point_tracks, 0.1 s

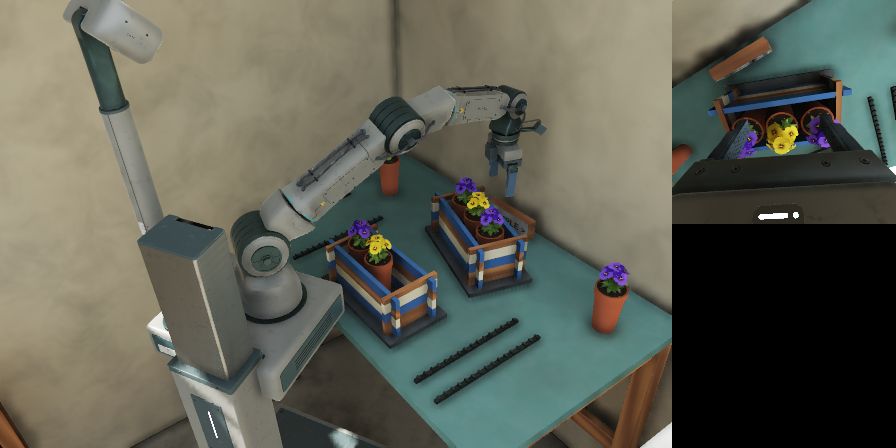R 431 -111 1615, 8 81 58, 18 56 -81, 94. Base. Camera 1913, -9 -81 -59
0: (504.0, 139.6, 1.545)
1: (491.9, 169.6, 1.661)
2: (509.4, 191.9, 1.569)
base: (0.000, 0.000, 0.000)

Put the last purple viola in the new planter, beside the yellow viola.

0: (506.4, 139.1, 1.546)
1: (493.9, 169.1, 1.662)
2: (512.0, 191.3, 1.570)
